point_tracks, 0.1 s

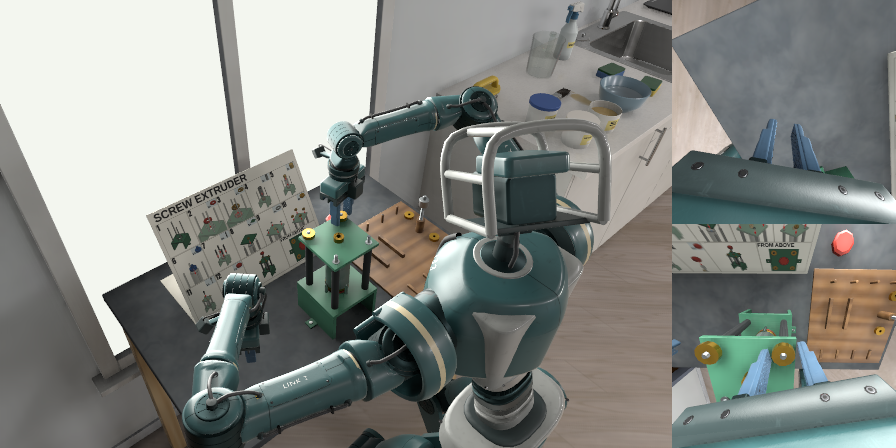R 13 -22 1260, -2 73 68, 59 -54 60, 38. L -185 277 1176, -3 73 69, -13 -68 72, 22. Base. Camera 1090, 2 -73 -68
0: (342.3, 172.9, 1.178)
1: (333.2, 220.5, 1.243)
2: (347.7, 207.2, 1.278)
10: (245.3, 316.9, 1.094)
11: (249.8, 342.3, 1.191)
12: (250.1, 358.6, 1.161)
base: (0.000, 0.000, 0.000)

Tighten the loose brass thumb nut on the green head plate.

0: (342.2, 172.8, 1.179)
1: (338.4, 222.0, 1.239)
2: (342.5, 205.7, 1.281)
